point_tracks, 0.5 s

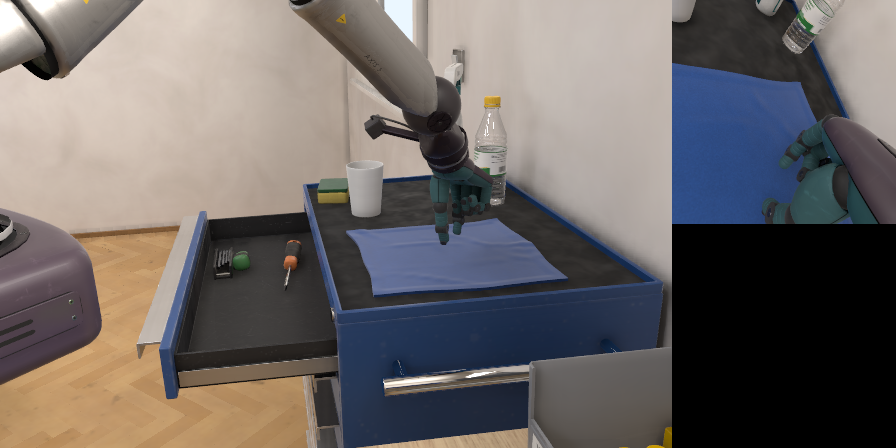R 179 10 977, 2 95 31, 55 -27 79, 20, tips 15 23 124, 15 72 126, 6 43 74, -10 41 66, -21 39 60. Camera 445, -4 -95 -32
0: (452.7, 153.7, 0.940)
1: (444.7, 233.3, 0.961)
2: (455.1, 226.2, 0.992)
3: (0.015, 0.023, 0.124)
4: (0.015, 0.072, 0.126)
5: (0.006, 0.043, 0.074)
6: (-0.010, 0.041, 0.066)
7: (-0.021, 0.039, 0.060)

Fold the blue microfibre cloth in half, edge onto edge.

0: (505.0, 156.2, 0.907)
1: (490.5, 237.0, 0.935)
2: (506.8, 232.5, 0.953)
3: (0.015, 0.025, 0.124)
4: (0.015, 0.068, 0.126)
5: (0.006, 0.043, 0.075)
6: (-0.010, 0.040, 0.066)
7: (-0.021, 0.039, 0.059)
